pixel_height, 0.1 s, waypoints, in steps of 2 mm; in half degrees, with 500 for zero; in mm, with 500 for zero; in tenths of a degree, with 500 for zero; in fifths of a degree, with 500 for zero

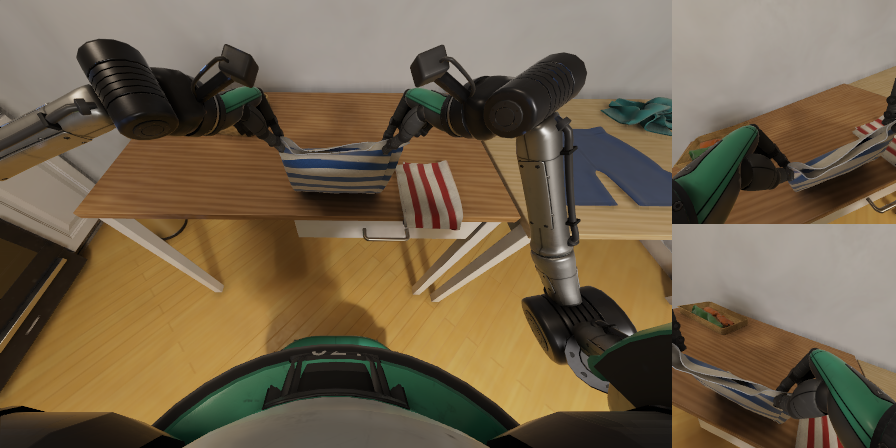R 95 267 352, -41 90 15, 0 -17 99, 0, tips 14 37 126, 16 52 126, 7 45 63, -10 43 56, -22 42 51. L -104 265 350, 37 91 16, 0 18 -98, 0, tips 14 -40 126, 16 -54 126, 6 -45 63, -10 -43 56, -22 -42 51. Base. Head 0 52. Camera 1317, 0 84 54, 100 0 0

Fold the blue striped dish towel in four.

R387148524494500500500t503523492i504479492m500500500r500500500l501499500 L276148526494500500500t502477491i504522491m500501501l501501501 B500501500 E505497
